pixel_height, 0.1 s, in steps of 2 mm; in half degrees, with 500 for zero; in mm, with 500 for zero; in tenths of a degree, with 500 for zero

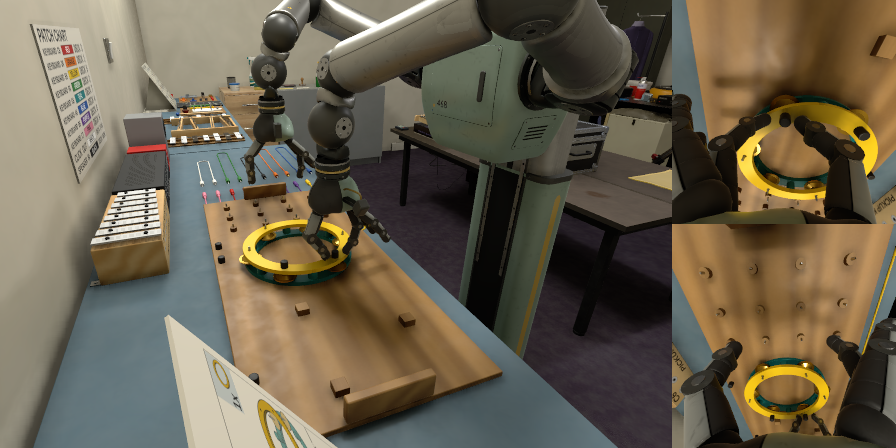R -145 301 904, 0 100 0, 94 0 35, 100, tips 0 -60 145, 23 100 131, 0 58 147, -23 103 129. L -2 361 643, 3 100 1, -89 3 -46, 26, tips 0 21 144, 23 -99 132, 0 -23 147, -23 -98 133. Base. Camera 1239, 0 43 90, 100 0 0

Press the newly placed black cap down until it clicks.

R275174469500500500501t500500500i500503497m500500500r500500500 L334250437500500500480t500490497i500502502m500520493r500501501 B500500500
